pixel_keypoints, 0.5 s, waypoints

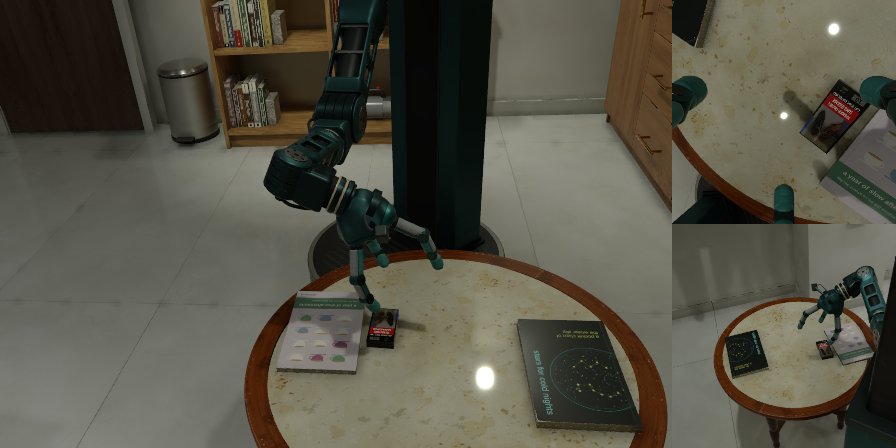R 99 83 987, 48 79 38, -86 33 40, 121, tips 0 -69 153, 59 34 153, -59 34 153. Camera 1171, -7 -85 -52

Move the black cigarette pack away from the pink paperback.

R527544539600606537523641537t500501500i501500500m499500500
